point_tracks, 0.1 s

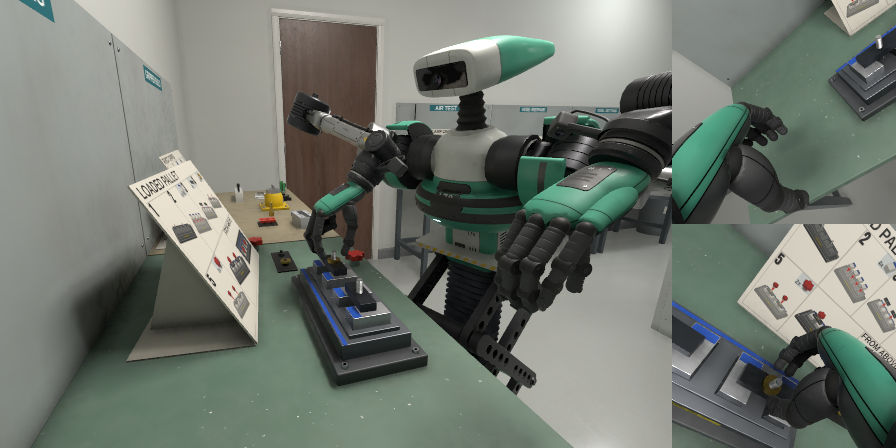R -5 52 680, -2 97 23, -95 5 -30, 31, tips 15 24 124, 24 71 126, 6 71 125, -10 43 57, -22 41 51. L 225 67 374, 0 96 26, 96 -7 27, 72, tips 15 -3 125, 21 -90 125, 4 -91 126, -13 -91 122, -28 -92 108. Base. Camera 335, 0 -96 -26
0: (333.5, 188.8, 0.652)
1: (344.8, 248.4, 0.688)
2: (319.9, 250.4, 0.672)
3: (0.015, 0.024, 0.124)
4: (0.024, 0.071, 0.126)
5: (0.006, 0.071, 0.125)
6: (-0.010, 0.043, 0.057)
7: (-0.022, 0.041, 0.051)
10: (561.5, 174.2, 0.342)
11: (575.0, 279.9, 0.386)
12: (507.3, 290.3, 0.361)
13: (0.015, -0.003, 0.125)
14: (0.021, -0.090, 0.125)
15: (0.004, -0.091, 0.126)
16: (-0.013, -0.091, 0.122)
17: (-0.028, -0.092, 0.108)
base: (0.000, 0.000, 0.000)

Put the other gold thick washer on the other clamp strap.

0: (322.3, 180.1, 0.677)
1: (334.6, 237.3, 0.717)
2: (309.2, 240.3, 0.694)
3: (0.015, 0.021, 0.124)
4: (0.024, 0.074, 0.126)
5: (0.006, 0.073, 0.125)
6: (-0.010, 0.041, 0.062)
7: (-0.022, 0.040, 0.057)
10: (561.4, 173.8, 0.343)
11: (574.9, 279.5, 0.387)
12: (507.3, 289.8, 0.362)
